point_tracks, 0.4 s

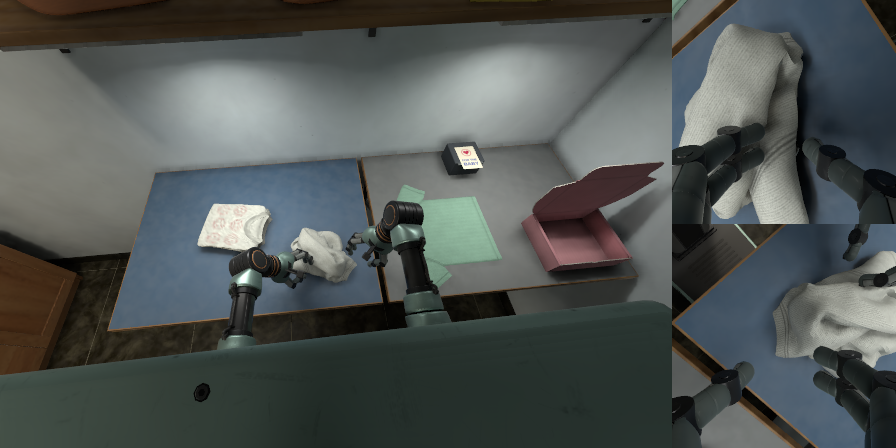R 79 98 797, -32 49 81, -79 -61 6, 50, tips 0 -34 145, 12 33 146, -12 33 146. L -100 143 841, 48 19 86, -28 96 -5, 32, tips 0 25 145, 12 -24 146, -12 -24 146. Base. Camera 1630, 0 -49 -87
0: (379.2, 237.5, 0.700)
1: (370.2, 262.4, 0.795)
2: (352.0, 248.1, 0.800)
3: (0.000, -0.034, 0.145)
4: (0.012, 0.033, 0.146)
5: (-0.012, 0.033, 0.146)
10: (279.0, 266.1, 0.738)
11: (301.4, 275.8, 0.840)
12: (306.1, 260.1, 0.842)
13: (0.000, 0.025, 0.145)
14: (0.012, -0.024, 0.146)
15: (-0.012, -0.024, 0.146)
base: (0.000, 0.000, 0.000)

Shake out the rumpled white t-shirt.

0: (379.2, 237.6, 0.700)
1: (370.2, 262.5, 0.795)
2: (351.9, 248.1, 0.800)
10: (282.8, 266.4, 0.751)
11: (304.3, 276.0, 0.853)
12: (308.9, 260.5, 0.856)
